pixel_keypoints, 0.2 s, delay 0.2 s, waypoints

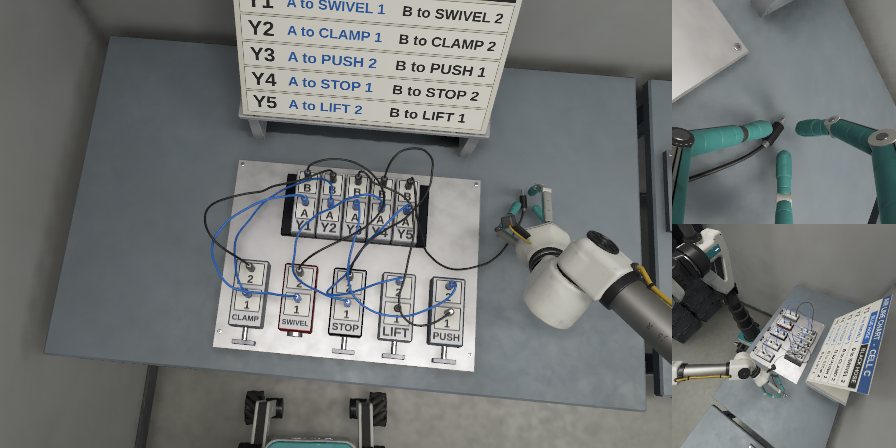R 357 -39 1092, 14 -48 87, 92 -26 -29, 26, tips 0 -20 200, 17 10 199, -17 10 200. Base. Camera 1083, -1 -24 -97

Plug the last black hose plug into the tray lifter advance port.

R696511519677469516697460519t500504498i496498498m505497499
